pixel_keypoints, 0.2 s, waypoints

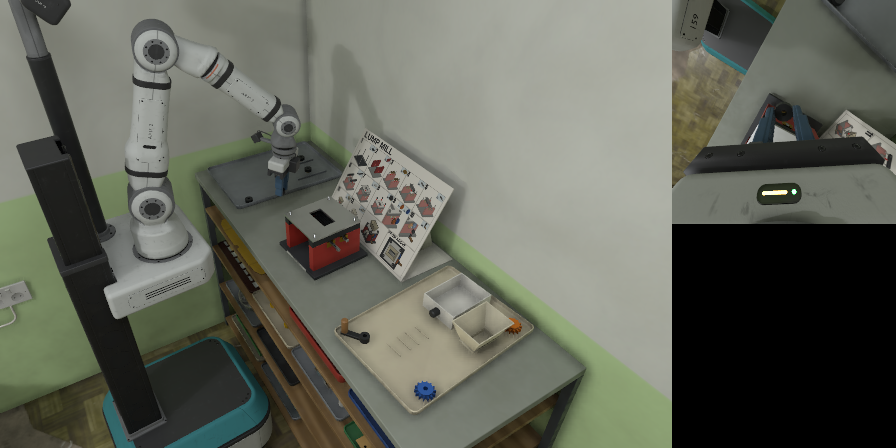R -160 -104 1540, -11 77 63, 32 -57 75, 25. Base. Camera 1018, 0 -80 -60

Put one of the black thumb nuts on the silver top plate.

R454407481451462488454457476 B500500500
